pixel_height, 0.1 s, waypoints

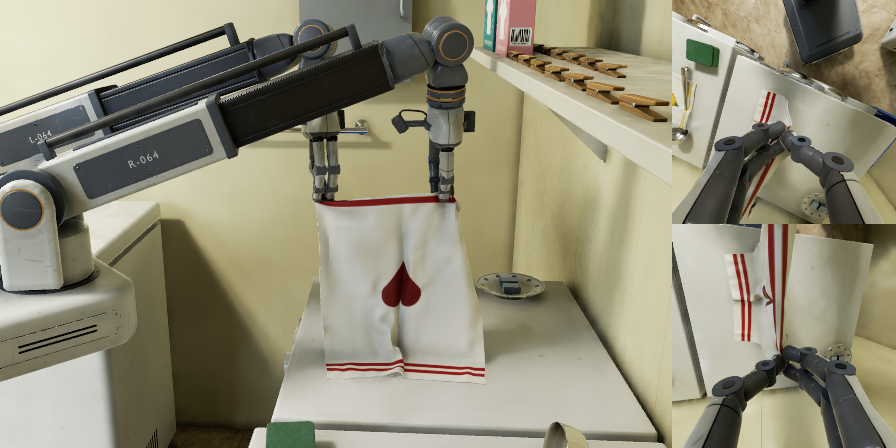R 174 287 1156, 4 98 19, 0 -19 98, 0, tips 0 -6 146, 12 7 146, -12 5 148. L -24 292 1176, 3 99 -14, -28 14 95, 0, tips 0 5 146, 12 -6 147, -12 -5 148. Camera 575, 0 28 96, 100 1 0

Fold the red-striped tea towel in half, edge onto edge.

R440197269503502497500t500508497i500495498m500491496 L321198265501492503500t500491496i500507497m500509496
